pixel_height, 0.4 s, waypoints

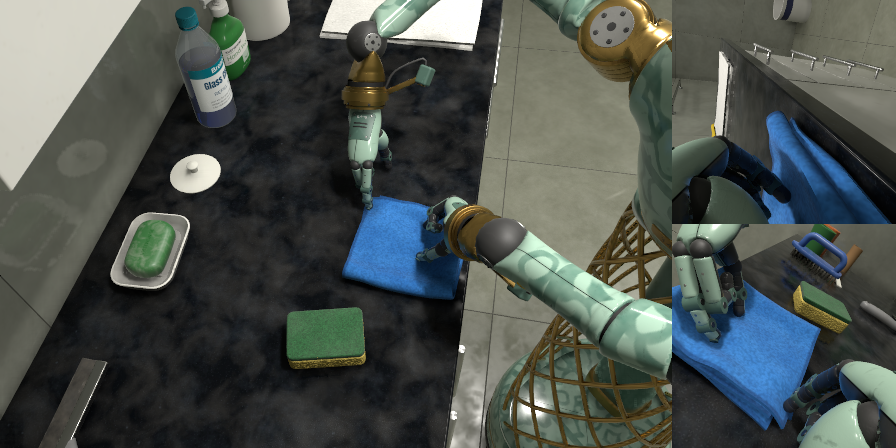R 10 710 592, 20 98 -7, -39 1 -92, 45, tips 12 1 105, 13 81 105, 5 37 62. L 71 708 486, -55 83 13, -23 0 -97, 26, tips 12 -13 104, 12 -66 105, 6 -37 63. Camera 724, -6 81 59, 100 7 0

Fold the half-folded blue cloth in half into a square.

R378179013501500500498t500500500i499494501m500500500 L425239013500500499499t505499500i501499500m500500500
